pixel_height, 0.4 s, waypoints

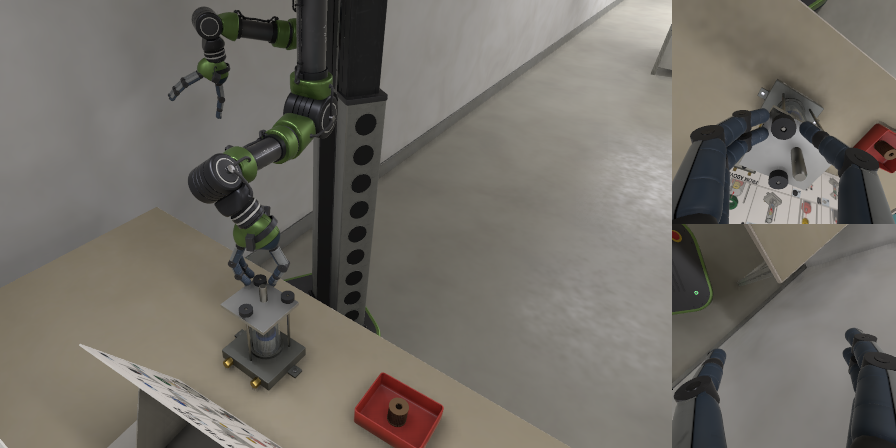R -391 610 1399, -48 85 -20, -79 -52 -33, 126, tips 0 -75 146, 12 74 147, -12 74 147. L -130 700 756, 0 100 -1, 98 -1 -20, 33, tips 0 26 145, 12 -24 146, -12 -24 147. Base. Camera 882, 2 59 80, 100 -4 0

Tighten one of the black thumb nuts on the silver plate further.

R196104272500500500500i500500500m500500500 L259276182500500500490t500495500i500505500m500505500 B500500500
